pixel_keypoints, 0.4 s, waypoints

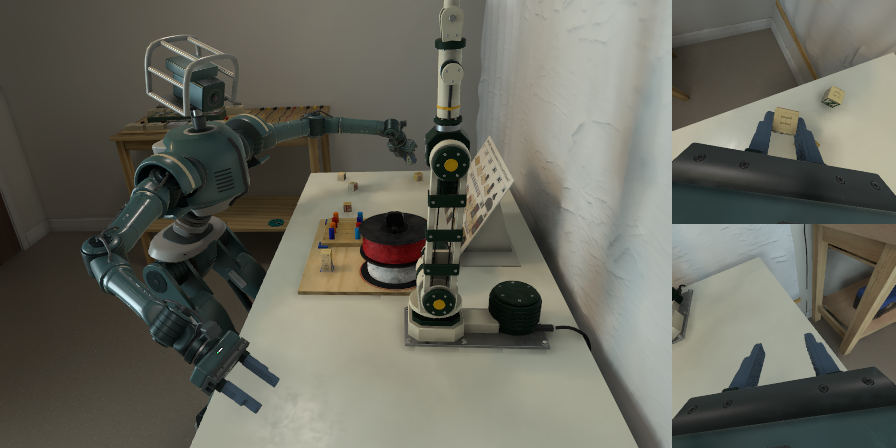R -132 305 929, 83 56 -9, -38 43 -82, 56. L 310 -269 2143, 46 48 75, 76 23 -61, 29. Base. Camera 786, -6 -90 -44

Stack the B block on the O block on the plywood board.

R374693501437728500416772500 L549358462569389452566387446 B500500500
